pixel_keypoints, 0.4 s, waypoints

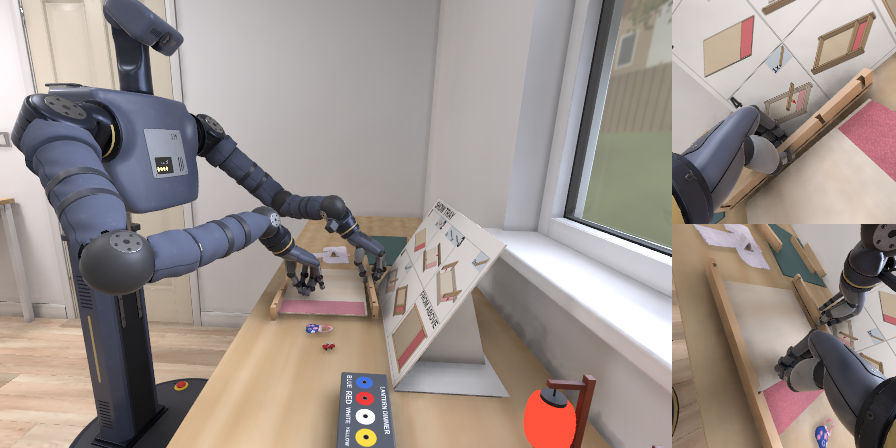R -93 169 878, -2 97 24, 78 -13 61, 0, tips 13 47 122, 21 51 125, 3 49 125, -12 51 122, -28 87 110. L 95 152 935, 3 97 23, -98 -2 20, 6, tips 15 -34 124, 19 -56 125, 3 -53 125, -12 -51 121, -28 -52 109. Base. Camera 408, 2 -97 -24

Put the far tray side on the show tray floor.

R463532501459599499468596504t507527484i498480491m502492496r500501500l500501500 L531522501528584498534584499t499467485i501522489m501510495r501504499 B500500500
